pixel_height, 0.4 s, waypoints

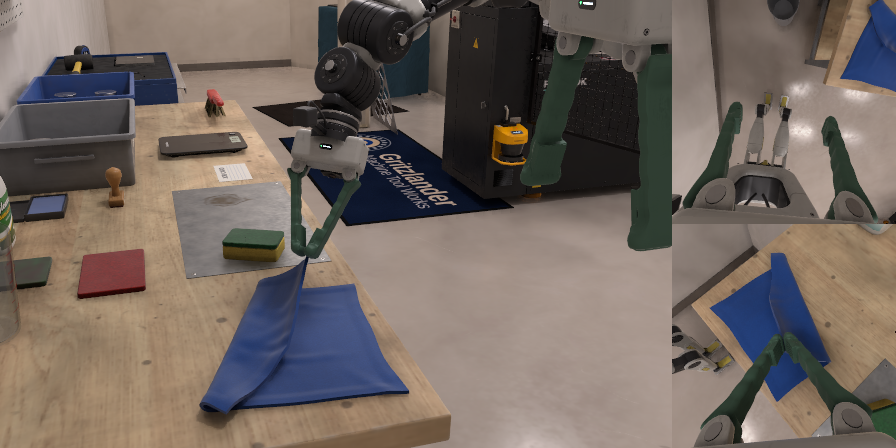R -43 382 858, -24 82 -52, -94 -7 32, 1. L 189 175 482, 0 100 0, -27 0 96, 124. Camera 490, 0 37 93, 100 1 0

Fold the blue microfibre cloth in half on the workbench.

R317248100500486500499 L590197316
